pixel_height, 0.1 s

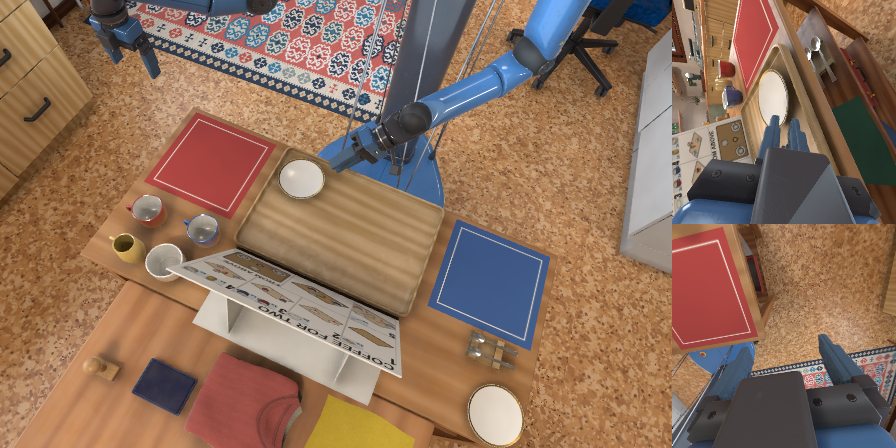R -425 748 748, 0 100 0, -92 0 40, 94. L 64 877 571, -79 58 -23, 55 82 17, 15. Base. Camera 926, 6 91 42, 100 -7 0

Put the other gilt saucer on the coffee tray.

R135063178 L336164049500500500497
